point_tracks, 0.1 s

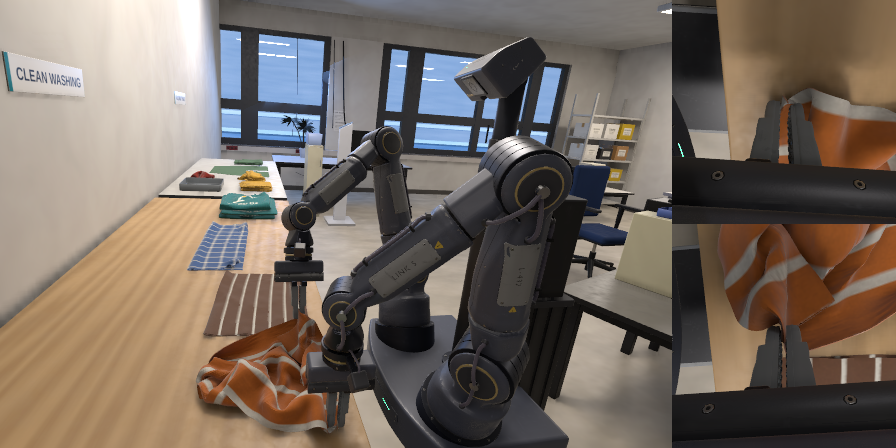R -86 206 866, 1 100 -9, -98 -1 -22, 4. L 0 338 653, -7 96 28, -98 -2 -18, 7. Base. Camera 1318, 7 -96 -28
0: (297.6, 259.9, 0.877)
1: (302.8, 311.8, 0.869)
2: (292.6, 312.3, 0.864)
10: (340.2, 357.6, 0.620)
11: (327.6, 417.2, 0.651)
12: (342.6, 416.1, 0.655)
base: (0.000, 0.000, 0.000)

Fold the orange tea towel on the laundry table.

0: (297.6, 259.9, 0.877)
1: (302.3, 311.9, 0.868)
2: (293.1, 312.3, 0.864)
10: (339.1, 358.6, 0.619)
11: (326.3, 418.3, 0.650)
12: (341.8, 417.1, 0.655)
